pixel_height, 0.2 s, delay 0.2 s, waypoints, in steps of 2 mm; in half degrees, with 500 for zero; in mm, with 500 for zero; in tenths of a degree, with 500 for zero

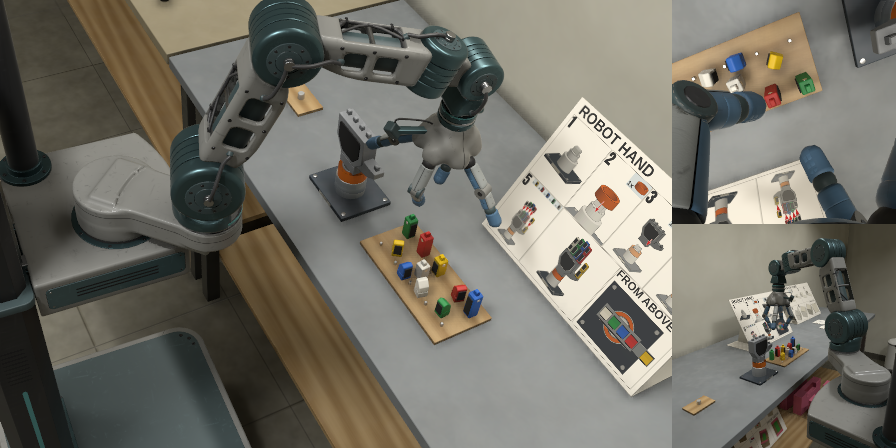R 250 1020 1041, -7 100 6, 59 0 81, 46, tips 0 -32 158, 123 0 139, 0 33 157, -123 0 138. Base. Camera 2044, 6 73 68, 100 -9 0

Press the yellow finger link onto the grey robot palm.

R446235477501487503501t500500500i500500499m500499500r500500500 B500500500
